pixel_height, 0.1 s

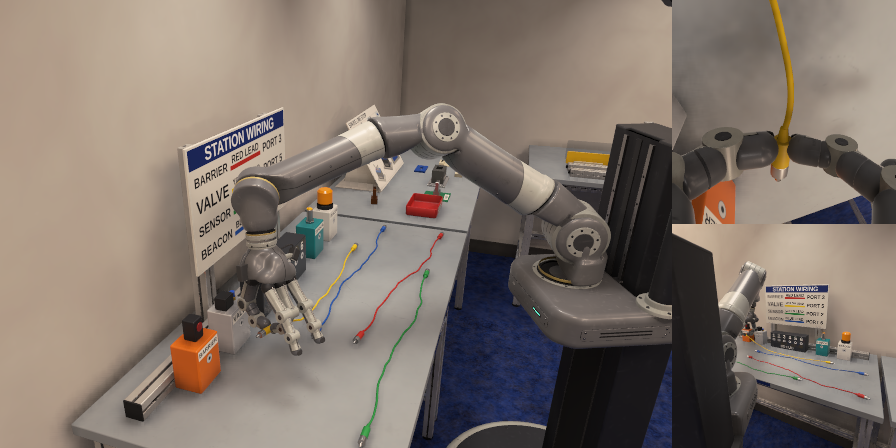R -126 611 895, 8 97 -21, 78 -20 -60, 5, tips 0 -16 157, 30 99 175, 0 12 159, -30 95 176. Base. Camera 699, 0 39 92, 100 -1 0

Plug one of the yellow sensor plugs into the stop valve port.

R272328087493523493495t500514492i500500500m500478486r500500500 B500500500
